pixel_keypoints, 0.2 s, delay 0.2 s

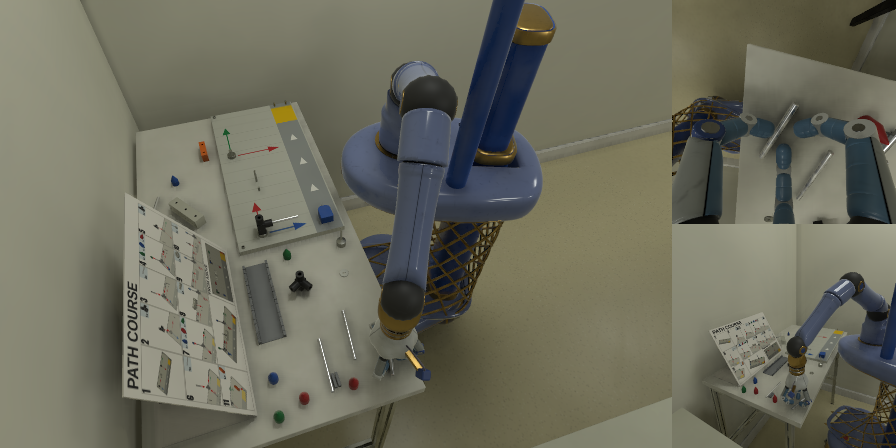R 111 282 884, 1 64 77, -100 1 0, 24, tips 0 -20 133, 18 10 133, -18 10 133. Base. Camera 868, -1 -64 -77

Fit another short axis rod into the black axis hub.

R557664510563700509540702509t500500500i500500500m500500500 B500500500
